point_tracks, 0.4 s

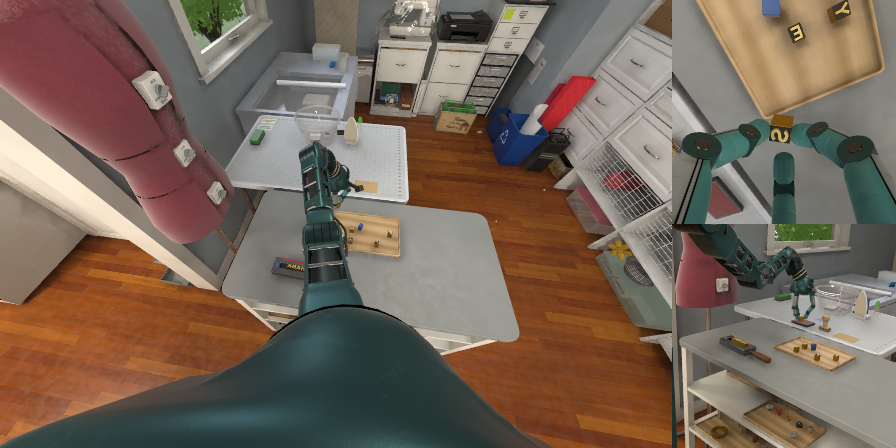R -1 -86 841, 0 56 83, -89 37 -26, 20, tips 0 -22 155, 13 7 154, -16 9 153. Base. Camera 1499, 0 -58 -82
0: (334.7, 176.6, 0.742)
1: (339.4, 198.2, 0.846)
2: (329.8, 201.9, 0.836)
3: (0.000, -0.022, 0.155)
4: (0.013, 0.007, 0.154)
5: (-0.016, 0.009, 0.153)
base: (0.000, 0.000, 0.000)

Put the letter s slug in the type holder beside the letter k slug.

0: (321.8, 189.1, 0.718)
1: (327.9, 209.0, 0.824)
2: (319.2, 213.4, 0.814)
3: (0.000, -0.020, 0.155)
4: (0.012, 0.004, 0.153)
5: (-0.016, 0.010, 0.153)
